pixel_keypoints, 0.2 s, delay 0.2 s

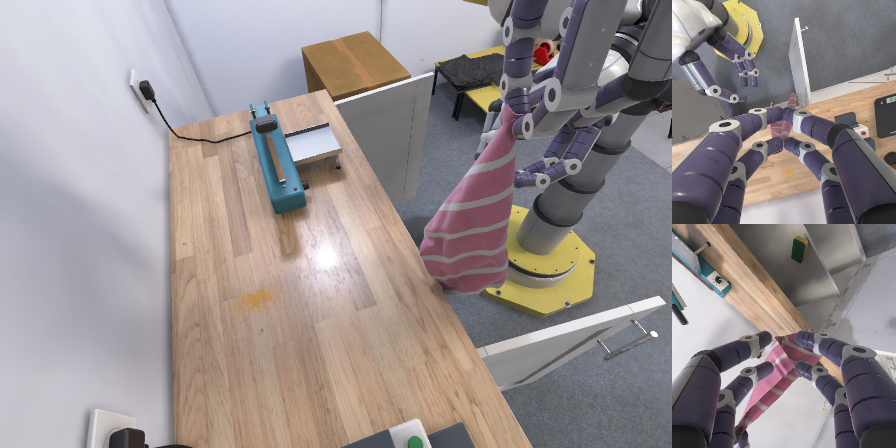R 315 -112 627, -68 71 19, 74 66 15, 37, tips 30 -31 234, 29 31 235, -29 31 234, -29 -31 234. L 238 -125 368, 16 60 79, 1 80 -60, 0, tips 29 7 235, 29 -11 235, -29 -12 235, -29 12 235. Camera 1469, -8 -60 -79

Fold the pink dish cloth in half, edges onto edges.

R702360511644417512663445496t500501501i500499501m500498501r500502501 L762142506716333507706318507t500472484i500542476m500544475r500457476
